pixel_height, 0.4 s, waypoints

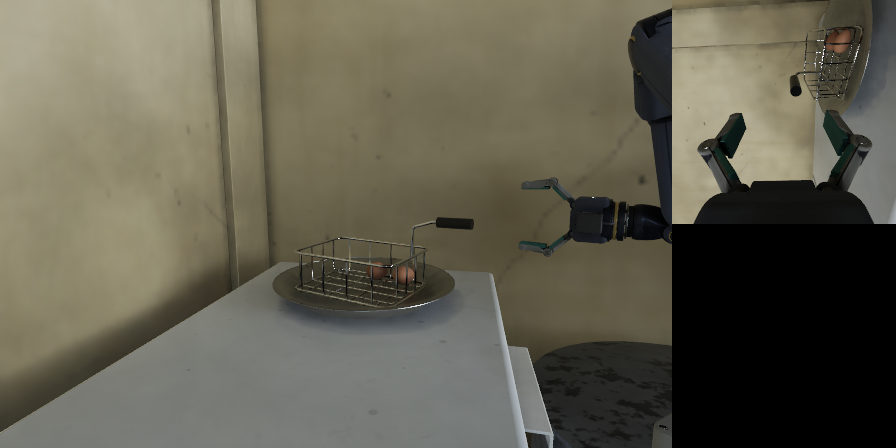R 330 122 770, -83 0 55, 0 100 0, 96. Camera 326, 0 16 99, 100 3 0

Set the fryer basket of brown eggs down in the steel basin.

R535204224500499500500
